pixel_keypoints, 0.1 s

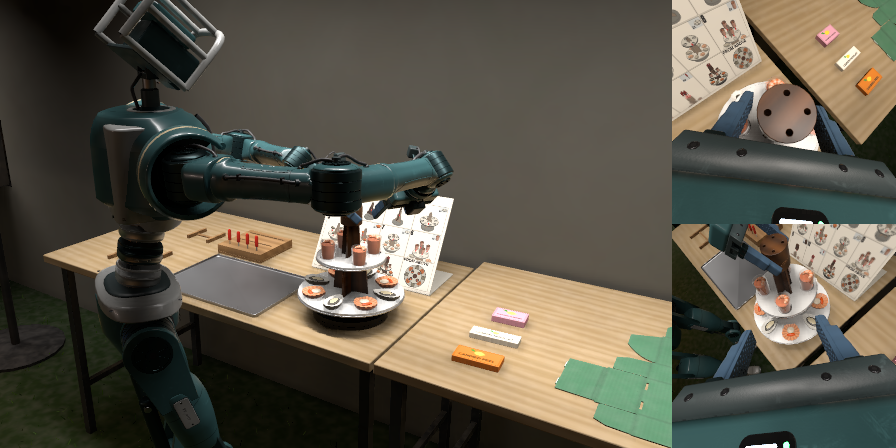R 131 -31 1443, -34 39 86, 90 -13 41, 75. L 47 -26 1646, 70 65 31, 12 32 -94, 73. Base. Camera 1543, 0 -95 -32

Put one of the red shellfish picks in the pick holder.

R578445500 L480430495514483495509468495 B500500500
